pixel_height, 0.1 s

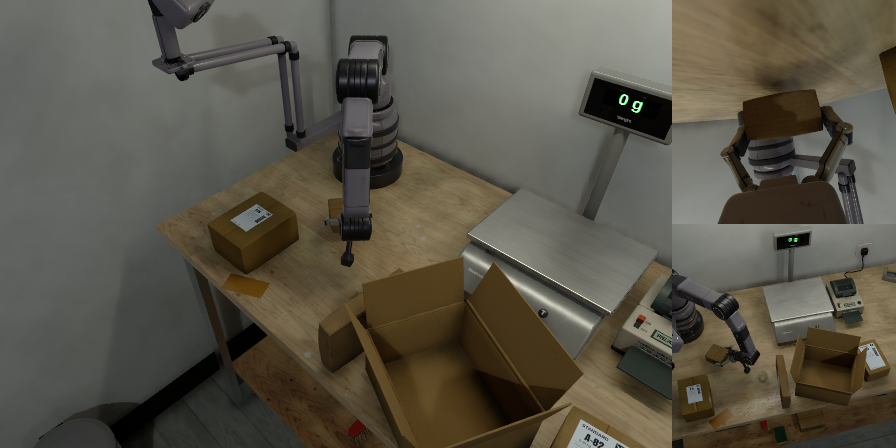R 2 789 921, -8 57 81, -99 6 -14, 82. Camera 851, -2 66 75, 100 3 0

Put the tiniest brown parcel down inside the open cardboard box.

R349208107488499499491
